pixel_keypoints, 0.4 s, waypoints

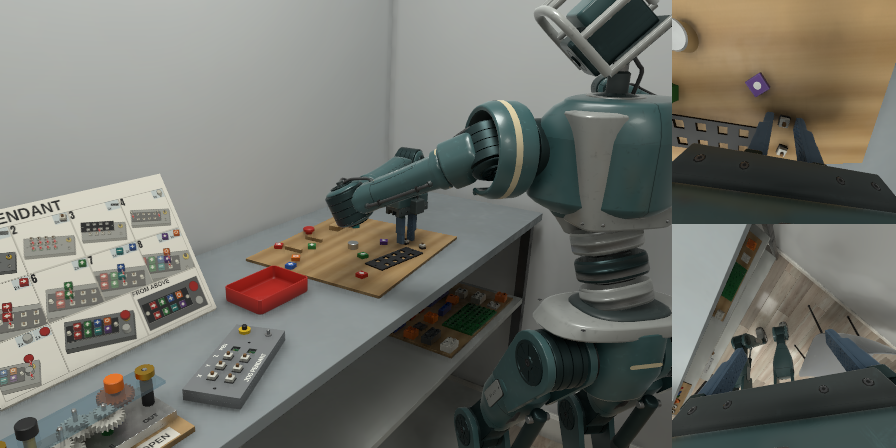R 661 -136 1455, 0 95 33, 98 -6 17, 110. L 184 36 1500, 0 94 33, 75 -22 62, 29. Base. Camera 549, 0 -95 -33

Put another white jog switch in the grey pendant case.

R762350500 L570453500570517494566520506 B500500500
